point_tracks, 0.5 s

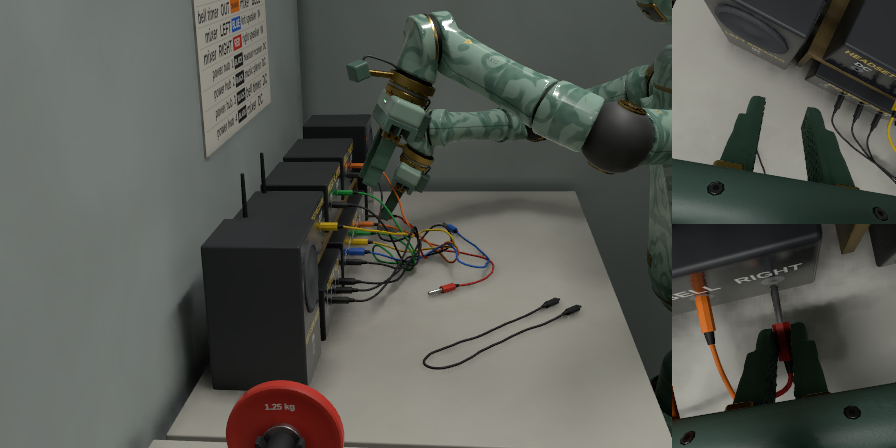R 107 -25 1991, -44 83 33, 14 -30 94, 13. L 50 -71 1356, -40 89 23, -10 -29 95, 30. Base. Camera 622, -4 -95 -30
0: (411.7, 163.4, 1.951)
1: (384.6, 213.7, 1.975)
2: (386.0, 209.3, 2.006)
10: (403.5, 98.0, 1.328)
11: (366.8, 169.7, 1.380)
12: (371.6, 178.1, 1.332)
base: (0.000, 0.000, 0.000)

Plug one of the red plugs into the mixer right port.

0: (405.5, 163.5, 1.953)
1: (378.8, 212.9, 1.984)
2: (379.7, 210.2, 2.003)
10: (403.5, 97.9, 1.328)
11: (366.8, 169.6, 1.380)
12: (371.5, 178.0, 1.332)
